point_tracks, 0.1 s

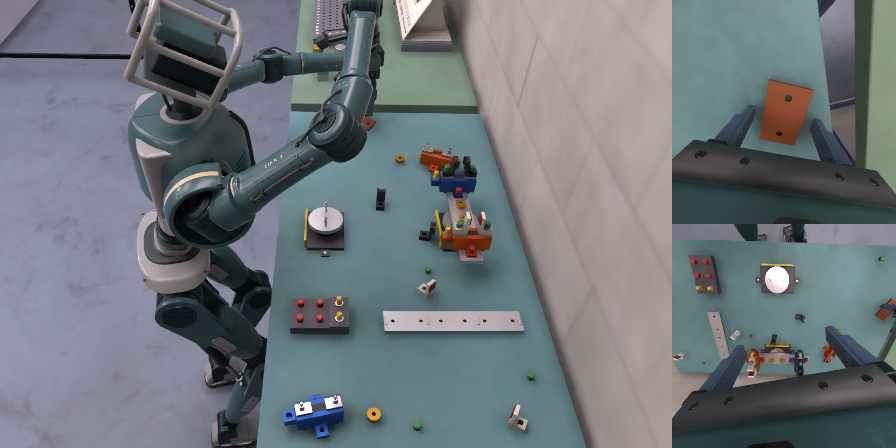R 55 -288 1286, -2 71 70, -25 -68 68, 110. L 84 -355 1905, -2 72 70, 48 -60 63, 78. Base. Camera 1110, 2 -71 -70
0: (361.8, 45.9, 1.201)
1: (367.6, 111.2, 1.241)
2: (351.3, 80.5, 1.330)
10: (361.9, 85.1, 1.821)
11: (366.7, 109.8, 1.936)
12: (353.3, 124.1, 1.874)
base: (0.000, 0.000, 0.000)

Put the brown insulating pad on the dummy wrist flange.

0: (361.8, 46.0, 1.201)
1: (367.6, 111.2, 1.241)
2: (351.4, 80.6, 1.330)
10: (361.7, 87.2, 1.827)
11: (366.6, 111.6, 1.942)
12: (353.2, 126.0, 1.881)
